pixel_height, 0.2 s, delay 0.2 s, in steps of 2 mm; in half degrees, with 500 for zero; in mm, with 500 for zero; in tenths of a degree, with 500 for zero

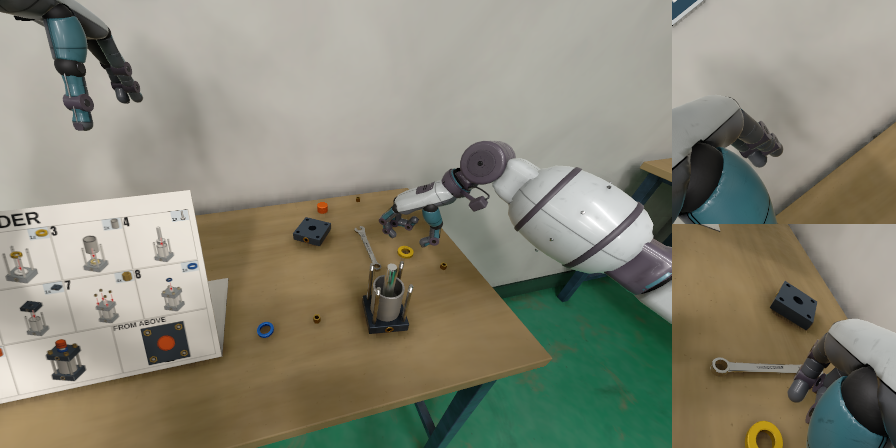R 178 468 538, -1 100 0, -91 0 41, 35, tips 23 20 140, 23 96 142, 9 54 93. L -360 129 476, 0 100 0, 9 0 -100, 119, tips 21 14 152, 30 -130 154, 6 -130 154. Base. Camera 1362, 0 61 79, 100 0 0

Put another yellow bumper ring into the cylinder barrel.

R406243440500500499497t500502500i500498500m500500500 L107103617 B500500500
